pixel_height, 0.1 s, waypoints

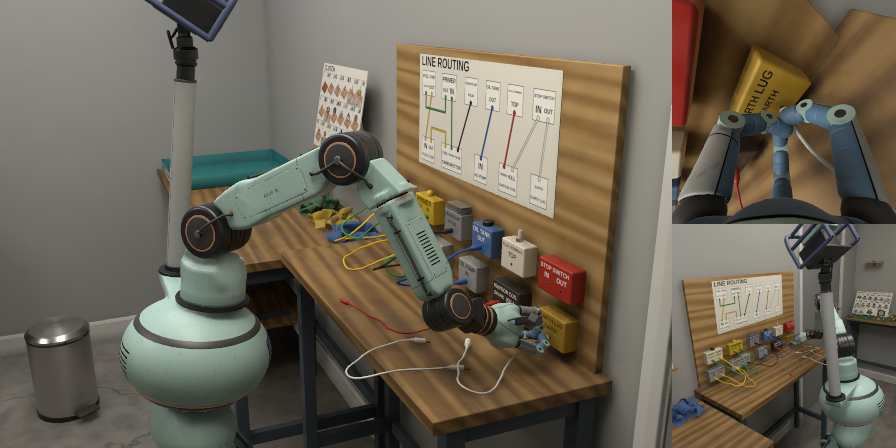R 407 666 1334, 83 42 36, -39 91 -17, 0, tips 0 2 124, 10 -2 131, -10 1 132. Base. Camera 714, -1 29 96, 100 2 0

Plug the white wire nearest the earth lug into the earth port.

R540337048503502493521t500480509i508509501m492507500 B500500500
